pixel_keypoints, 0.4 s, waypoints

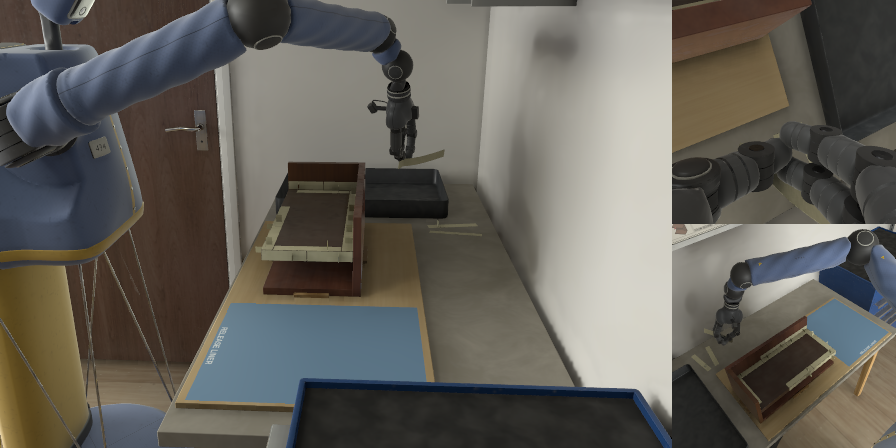R 180 -187 1699, 11 76 64, 39 -62 68, 0, tips 0 -5 176, 15 6 177, -15 5 178. Base. Camera 649, 0 -94 -34

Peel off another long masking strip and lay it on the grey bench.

R597368505596422512599416510t500505498i500498499m500493497 B500500500
